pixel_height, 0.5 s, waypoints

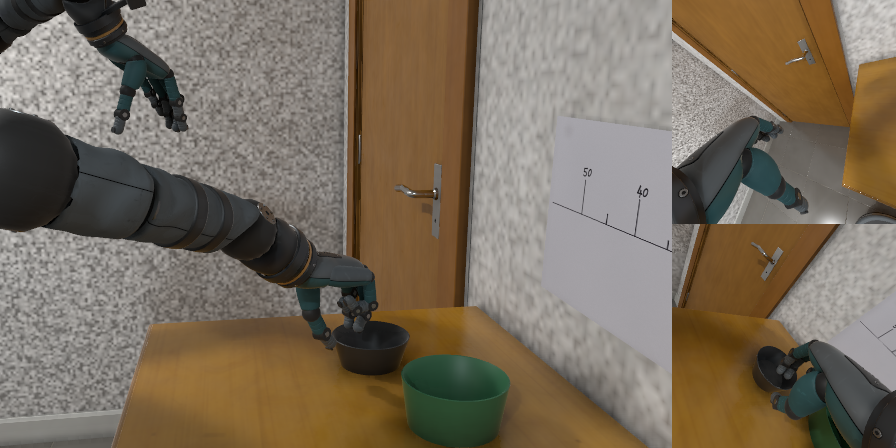R 9 289 746, 21 95 21, 67 -30 68, 28, tips 15 25 124, 24 68 125, 7 68 125, -10 40 66, -22 39 60. L -281 44 960, 0 100 0, -57 0 -82, 96, tips 15 12 123, 21 -106 124, 4 -106 125, -13 -107 122, -28 -104 102. Camera 351, 0 20 98, 100 -1 0

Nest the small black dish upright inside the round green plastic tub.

R343344041500500500486t500507500i500492500m500491500r500501500l500500500 L150124307500500500500
